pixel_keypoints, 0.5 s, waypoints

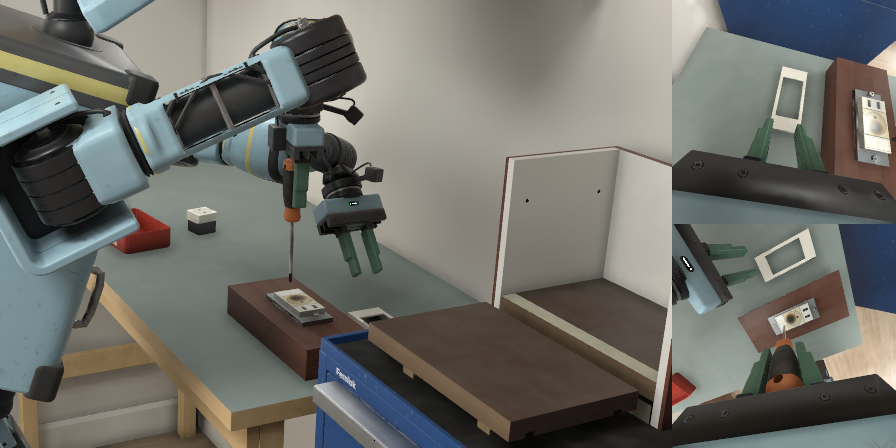R -63 -43 1745, -6 95 30, 32 30 -90, 33. L 50 72 1876, 28 92 -29, -87 11 -48, 30. Base. Camera 728, 5 -95 -31

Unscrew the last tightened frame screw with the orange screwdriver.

R458342509457451500450454519 L509466500
